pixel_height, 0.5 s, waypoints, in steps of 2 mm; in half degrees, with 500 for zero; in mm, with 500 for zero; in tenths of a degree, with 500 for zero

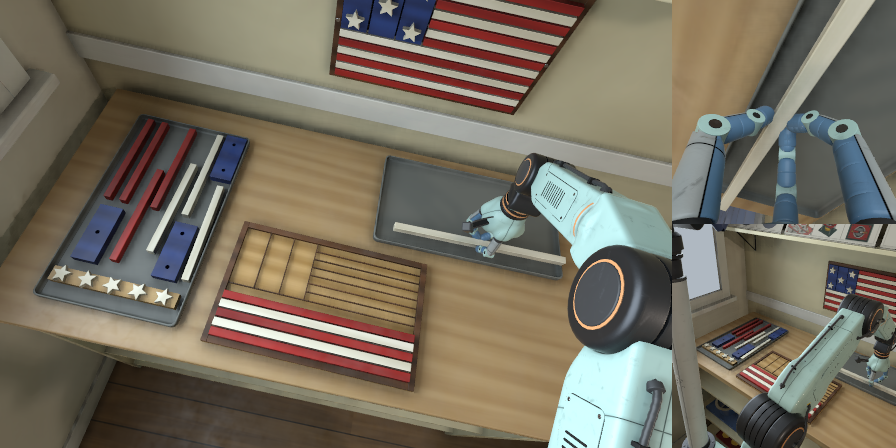R 413 761 376, 0 100 0, 19 0 98, 10, tips 0 -19 146, 6 7 143, -6 8 143. Base. Camera 1647, 9 88 46, 99 -10 0

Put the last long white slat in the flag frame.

R472240453500500500490t500516493i490490492m510491493 B500500500
